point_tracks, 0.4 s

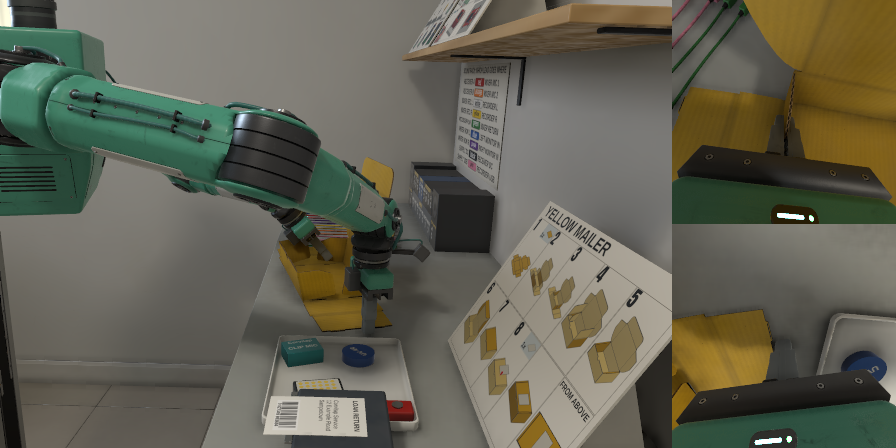R 59 188 1044, -3 97 26, 26 26 -93, 0. L -24 76 1402, 59 72 37, 27 26 -93, 2. Base. Camera 457, 3 -97 -25
0: (370.3, 263.3, 1.013)
1: (365.6, 322.9, 1.053)
2: (369.0, 327.5, 1.034)
10: (295.4, 218.6, 1.358)
11: (326.4, 255.0, 1.392)
12: (324.1, 252.3, 1.413)
base: (0.000, 0.000, 0.000)

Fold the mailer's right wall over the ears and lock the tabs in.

0: (368.3, 259.5, 1.025)
1: (363.7, 318.5, 1.065)
2: (367.0, 323.0, 1.047)
10: (295.5, 224.1, 1.361)
11: (326.7, 259.9, 1.396)
12: (324.7, 257.4, 1.414)
